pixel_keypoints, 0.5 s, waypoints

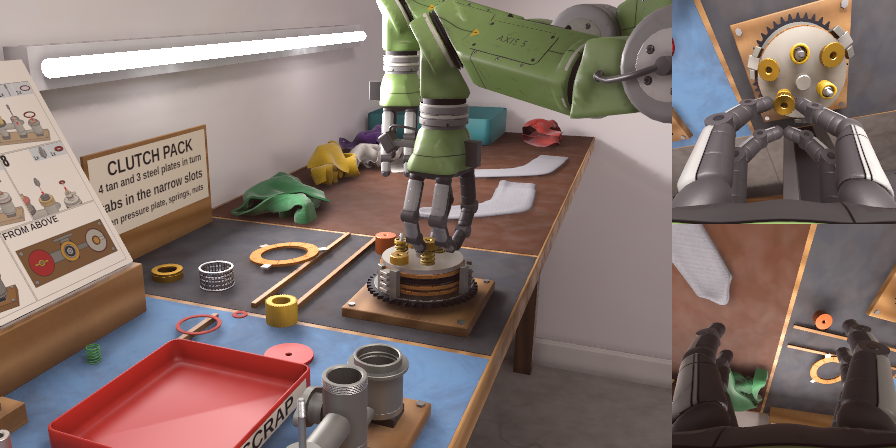R 110 -112 1205, 1 96 29, -14 29 -95, 126, tips 18 -74 147, 18 74 147, -18 74 147, -18 -74 147. L 135 22 897, 2 96 29, 61 -24 76, 22, tips 18 18 147, 18 -19 147, -18 -8 142, -18 7 143. Base. Camera 391, -1 -96 -29

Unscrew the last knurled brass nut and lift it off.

R562299500564391500559417500 L592390492608528470572526515t500504499i500497500m500491502r500510502 B500500500
